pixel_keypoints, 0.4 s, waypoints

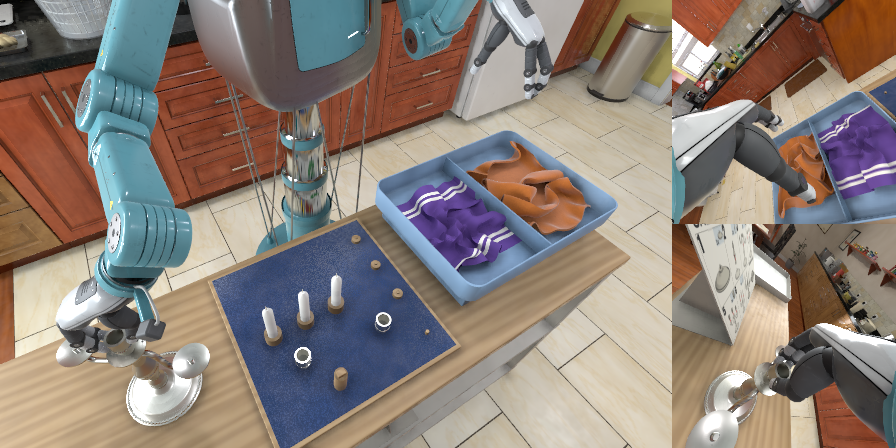R -305 161 519, -3 66 75, -99 7 -10, 19, tips 14 30 123, 24 64 125, 6 65 125. L 311 -270 693, -2 66 75, -70 -55 46, 96, tips 15 12 123, 21 -106 124, 4 -106 125. Base. Camera 713, 2 -66 -75

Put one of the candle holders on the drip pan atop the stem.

R239605497297672494268667506t500498500i501502500m500503500 L690179499 B500500500
